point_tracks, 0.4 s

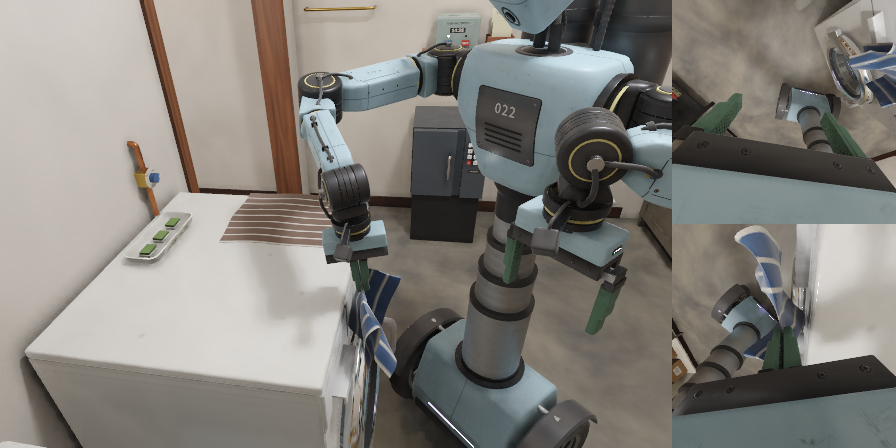R 50 114 854, 16 84 51, -99 15 6, 2. L 279 94 583, 5 84 54, -57 -42 71, 110. Camera 1448, -5 -84 -54
0: (352.1, 230.2, 0.793)
1: (367.0, 281.9, 0.853)
2: (355.4, 283.6, 0.855)
10: (570.5, 217.4, 0.519)
11: (507.1, 270.8, 0.629)
12: (598.0, 324.5, 0.537)

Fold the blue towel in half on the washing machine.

0: (302.3, 233.0, 0.825)
1: (335.6, 279.6, 0.873)
2: (326.4, 282.8, 0.878)
10: (570.8, 217.4, 0.519)
11: (507.4, 270.7, 0.629)
12: (598.3, 324.5, 0.537)
